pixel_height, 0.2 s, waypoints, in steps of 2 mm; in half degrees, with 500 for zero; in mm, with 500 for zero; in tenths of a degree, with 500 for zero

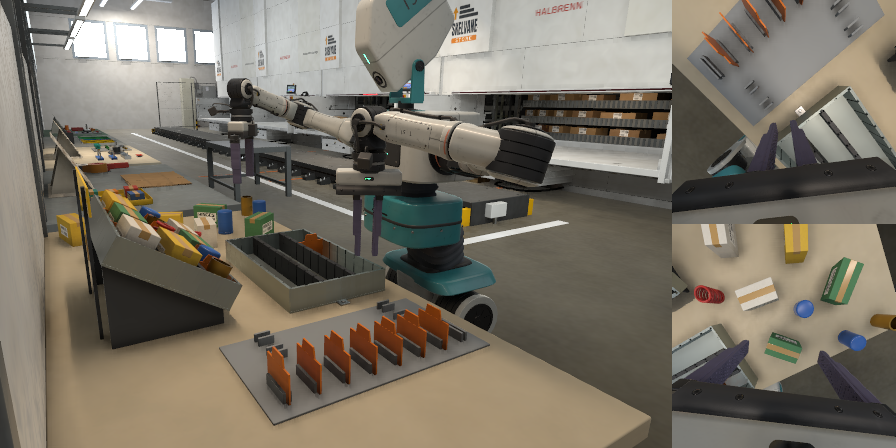R -283 222 1437, 0 100 0, 9 0 100, 128. L 65 295 929, -1 100 1, -100 -1 1, 24. Base. Camera 1259, 0 25 97, 100 -1 0

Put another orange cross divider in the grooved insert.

R243175519500500500500 L379255482499482499500 B500500500
